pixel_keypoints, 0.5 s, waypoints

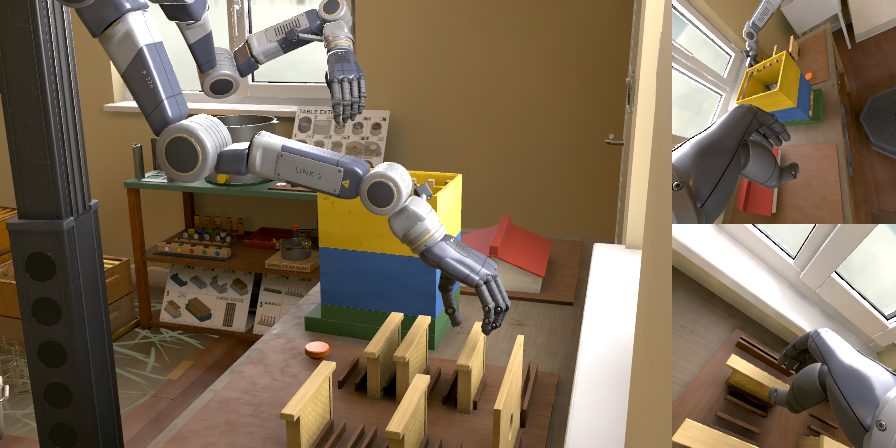R 204 141 1169, 10 94 32, 94 2 -35, 34, tips 15 22 125, 21 71 126, 4 71 126, -13 71 122, -28 73 109. L 5 -237 1708, 3 96 28, -14 -27 95, 33, tips 15 -23 125, 21 -71 125, 4 -71 125, -12 -71 121, -27 -73 109. Base. Camera 605, -2 -96 -28

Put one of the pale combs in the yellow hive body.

R633562510617671510656674509t500499500i500500500m500500500r500501500l500500500 L500252500500334498503339502t500500500i500500499m500500500r500500500l500500500 B500500500
